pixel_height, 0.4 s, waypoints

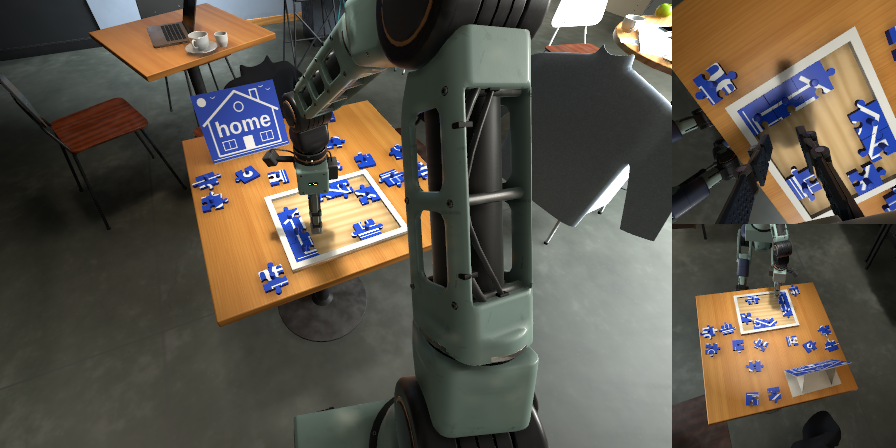R -48 576 514, 0 100 1, -12 -1 99, 40. Base. Camera 663, 0 76 65, 100 0 0

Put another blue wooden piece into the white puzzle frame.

R266259081499526500499
